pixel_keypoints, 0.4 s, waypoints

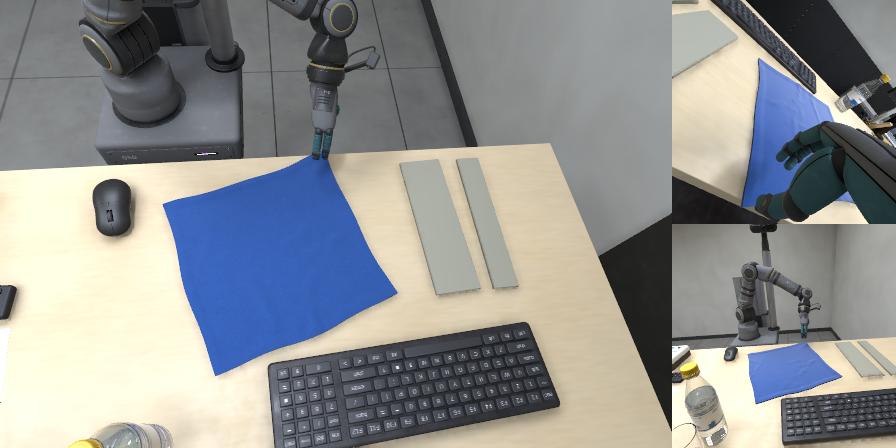R -22 -153 780, -7 44 89, -15 88 -45, 40, tips 13 13 105, 18 65 106, 3 65 105. Camera 1537, 7 -44 -89

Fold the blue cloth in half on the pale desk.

R488335555t500500500i500500500m500500500
